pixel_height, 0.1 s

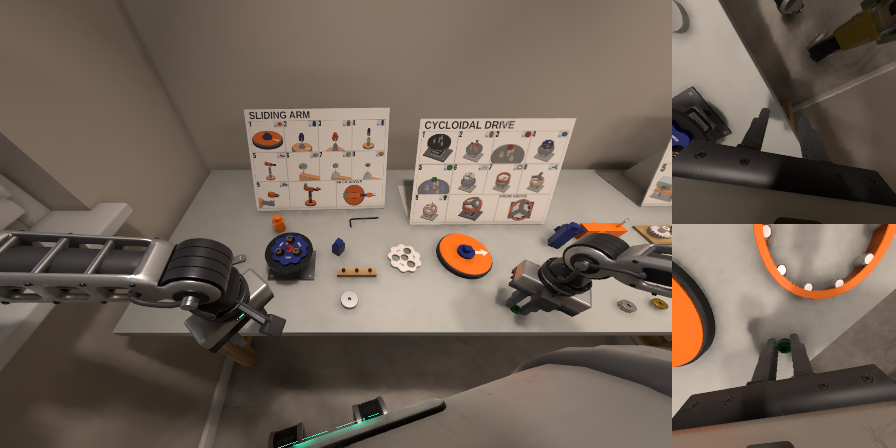R 423 515 201, 1 100 0, 81 -1 -59, 19. L -156 438 129, 0 100 0, -64 0 -77, 40. Base. Head -14 49. Camera 530, 0 75 66, 100 0 0

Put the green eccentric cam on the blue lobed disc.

R520303026500496501481
